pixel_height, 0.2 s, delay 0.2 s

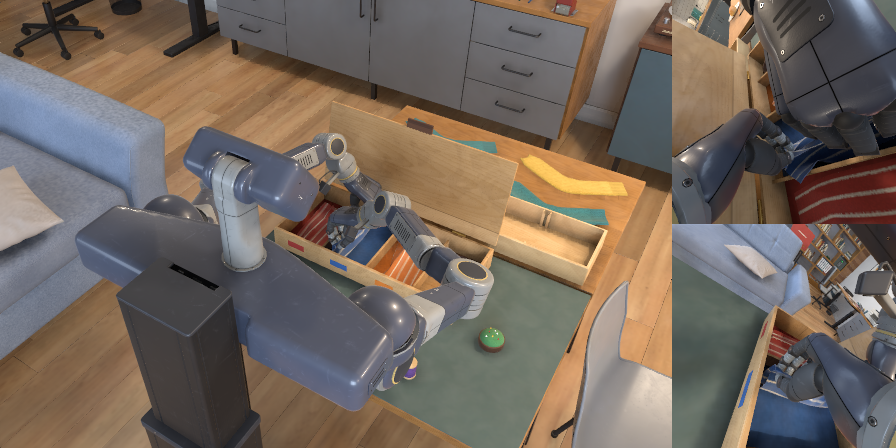R 8 1149 1230, -12 99 7, -73 -14 67, 0, tips 16 42 122, 21 57 124, 4 57 124, -13 55 122, -28 56 109. L 73 1151 1337, -5 98 19, -93 -11 35, 0, tips 15 -40 124, 22 -52 126, 5 -51 125, -13 -47 122, -27 -49 110. Base. Camera 1207, 0 66 75, 100 0 0

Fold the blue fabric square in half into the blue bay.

R346251042504500506500t500503499i500498499m500501501r500500500l500500500 L370224040504500506500t501491497i499508497m500502499r500499500l500499500 B500500500
